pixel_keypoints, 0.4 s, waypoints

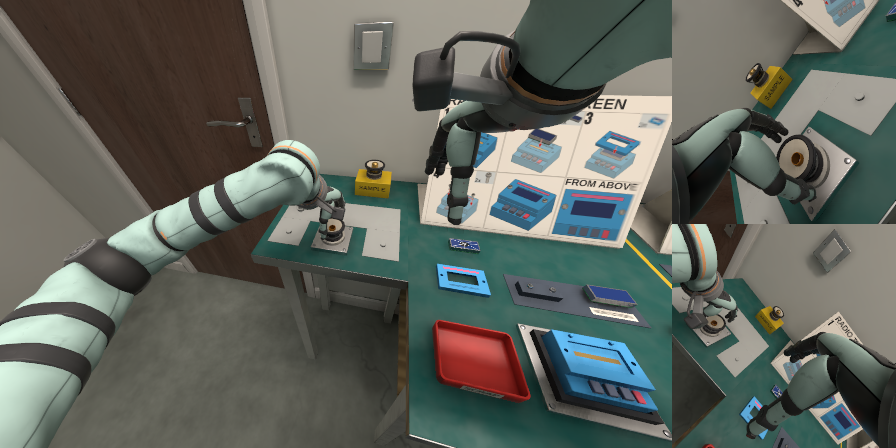R 126 -42 263, 3 74 67, 10 -67 74, 81, tips 13 -10 103, 18 89 104, 3 89 105. L -10 -2 502, 3 73 68, -41 64 -65, 67, tips 13 1 104, 20 -79 106, 5 -79 106. Camera 390, -3 -74 -67

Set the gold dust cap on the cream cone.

R648258499 L492423492485515488503476498t500502500i500499500m500498500
